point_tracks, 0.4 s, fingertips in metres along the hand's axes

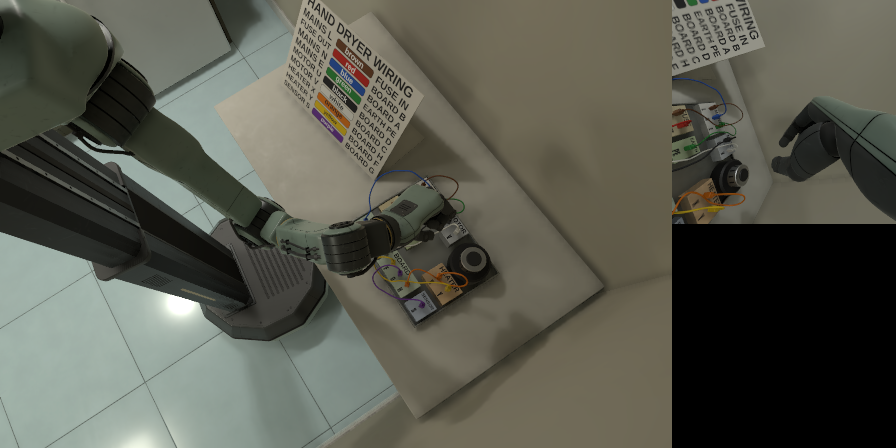R 194 2 896, 57 34 75, 49 -87 2, 9, tips 19 36 149, 21 76 150, 8 52 90, -13 48 80. Base. Camera 2045, -8 -28 -96
0: (405.0, 201.5, 0.806)
1: (428.6, 230.3, 0.896)
2: (435.6, 217.8, 0.897)
3 thumb: (0.019, 0.036, 0.149)
4 index: (0.021, 0.076, 0.150)
5 middle: (0.008, 0.052, 0.090)
6 ring: (-0.013, 0.048, 0.080)
base: (0.000, 0.000, 0.000)

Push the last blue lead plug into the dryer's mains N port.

done
